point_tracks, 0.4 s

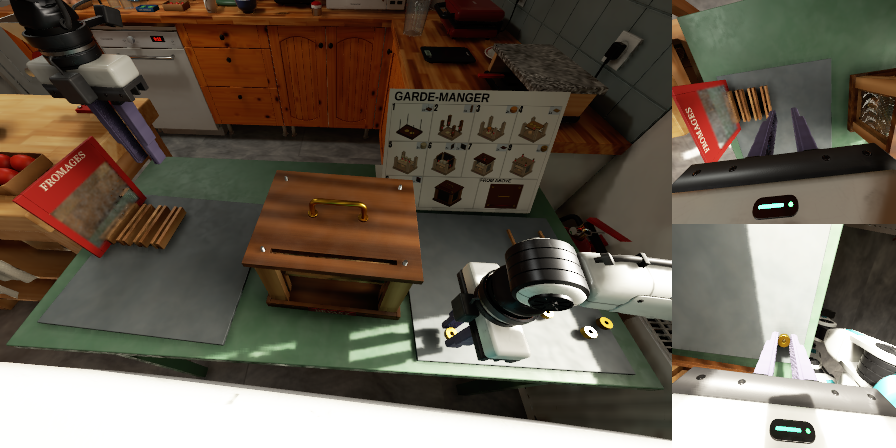R 220 208 474, -1 60 80, -6 80 -60, 21. L -365 -134 485, 0 60 80, 99 8 -7, 27. Base. Head 6 53. Camera 541, 0 -61 -80
0: (480.8, 312.8, 0.378)
1: (448.7, 321.3, 0.487)
2: (453.4, 344.5, 0.462)
10: (100.6, 90.7, 0.389)
11: (158.6, 154.8, 0.483)
12: (135.7, 153.3, 0.487)
base: (0.000, 0.000, 0.000)
head: (0.100, 0.919)

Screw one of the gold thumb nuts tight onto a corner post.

0: (495.4, 282.6, 0.372)
1: (458.3, 299.5, 0.478)
2: (465.8, 318.5, 0.457)
10: (100.8, 90.9, 0.389)
11: (158.7, 154.9, 0.484)
12: (135.8, 153.3, 0.487)
head: (0.099, 0.919)
